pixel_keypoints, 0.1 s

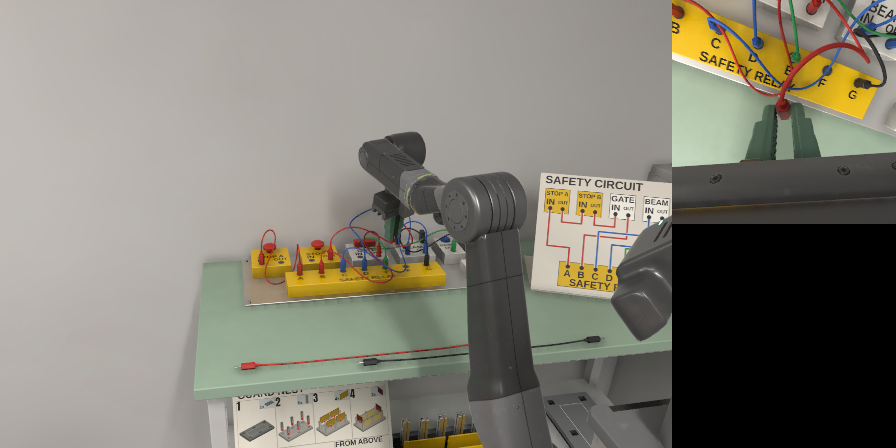R 134 22 1333, -5 80 60, 81 -31 49, 13. Base. Camera 1575, 2 -91 -41

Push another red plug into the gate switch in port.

R554450520542507530548503524 B500500500
